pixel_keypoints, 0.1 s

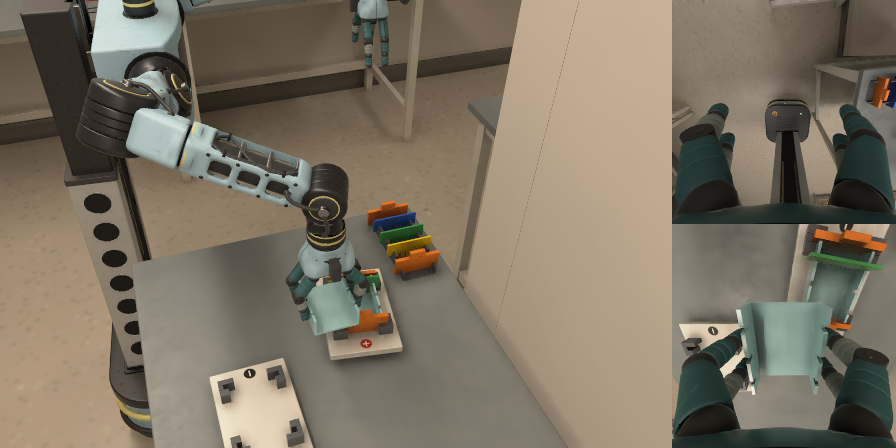R -14 124 1059, 0 76 65, 95 -21 24, 70, tips 19 -43 131, 19 44 131, -19 43 131, -19 -43 131. L 77 -404 1469, -1 76 65, 22 64 -74, 112, tips 19 66 131, 19 -66 131, -19 -66 131, -19 66 131. Base. Camera 921, 0 -76 -65

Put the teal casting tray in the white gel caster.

R466564465445652468491635466t500512499i500481498m500481498r500519498 L535160500540256500525219500 B500500500
